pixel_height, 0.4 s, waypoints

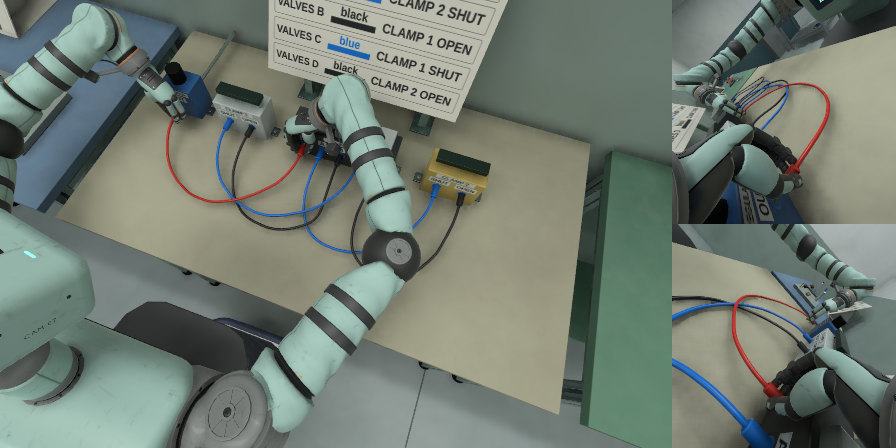R -78 642 439, -1 100 -1, -95 0 31, 10, tips 13 27 105, 21 50 106, 6 50 106. L -382 642 530, 0 100 0, -85 0 52, 9, tips 14 -26 105, 20 -48 106, 6 -46 106. Base. Camera 687, 0 93 37, 100 0 0

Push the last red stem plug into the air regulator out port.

R301146045500500500490t498511496i498493498m499495498 L174114045500500500491t501485496i499507498m499507497 B500500500
